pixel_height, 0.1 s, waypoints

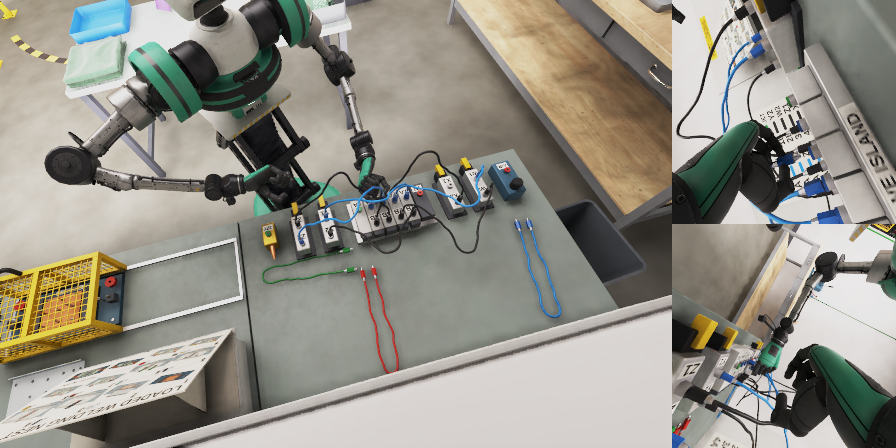R -214 811 531, 87 26 -42, 43 0 90, 12, tips 17 28 107, 17 66 108, 6 43 74, -10 40 66, -21 39 59. L 75 885 536, 72 19 -67, 66 12 74, 2, tips 17 -34 106, 18 -58 108, 6 -45 63, -11 -43 56, -22 -42 51. Base. Camera 992, -8 89 45, 100 9 0

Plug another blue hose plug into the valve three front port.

R290191180500499499501t500500500i500500501m500500500r500500499l500500500 L385198101498500502498t501493497i502509495m500500500r500500500l500500500
